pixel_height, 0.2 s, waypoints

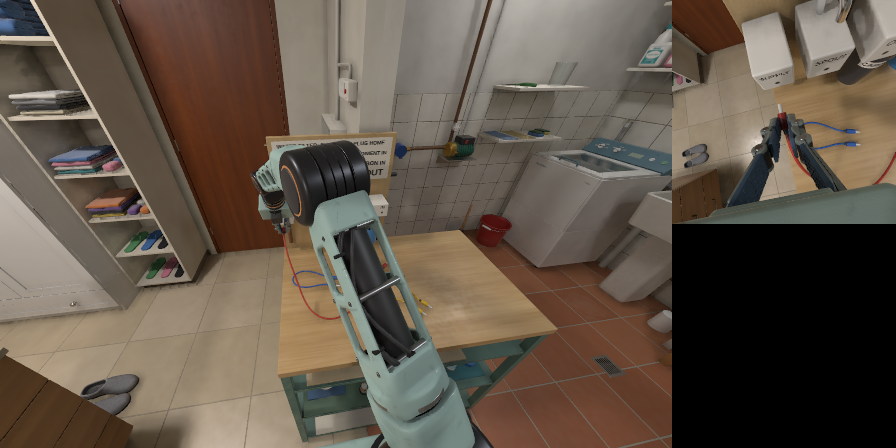R -195 496 668, -6 90 44, 99 0 15, 13. Base. Head -9 35. Camera 743, 0 58 81, 100 0 0

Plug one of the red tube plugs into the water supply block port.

R282227247500500500487 B500500500 E500500
